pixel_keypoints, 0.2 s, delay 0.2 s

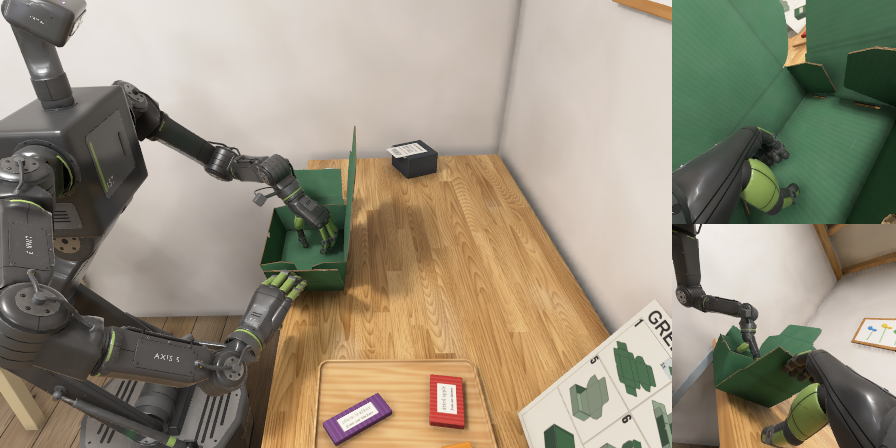R -109 160 972, 35 10 93, 22 -98 3, 81, tips 15 -1 124, 21 95 125, 4 96 125, -13 96 121, -28 97 106. L -57 58 1245, 5 84 54, -89 -20 40, 38, tips 15 -22 124, 21 -74 125, 4 -77 125, -12 -79 122, -27 -81 109. Base. Camera 1543, -5 -84 -55

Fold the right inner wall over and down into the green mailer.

R427583517448613519454545518t500499500i500500500m500498500r500500500l500499500 L474476503466530504488538502t500505501i500497500m500500500r500500500l500500500 B500500500
